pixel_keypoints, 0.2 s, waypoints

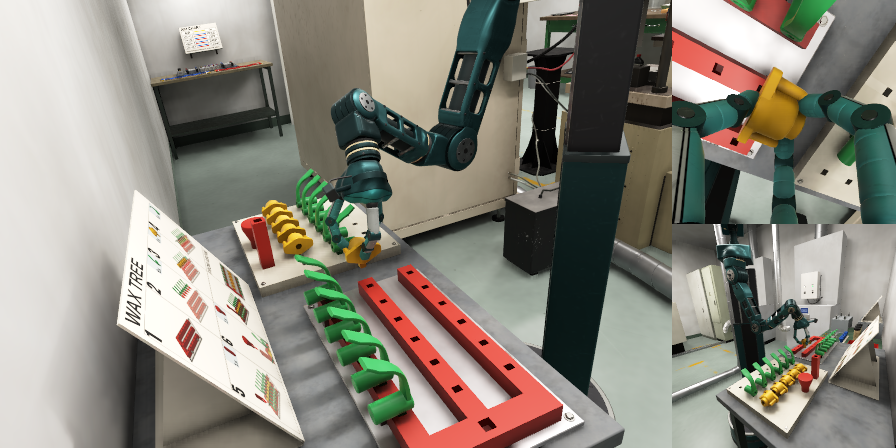R 41 39 823, -6 93 37, -34 -37 87, 34, tips 0 -30 152, 20 11 151, -20 11 150. Base. Camera 1369, -13 -89 -44

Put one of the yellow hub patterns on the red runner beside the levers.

R535453499533552506525540491t500525489i484480488m513484491 B500500500
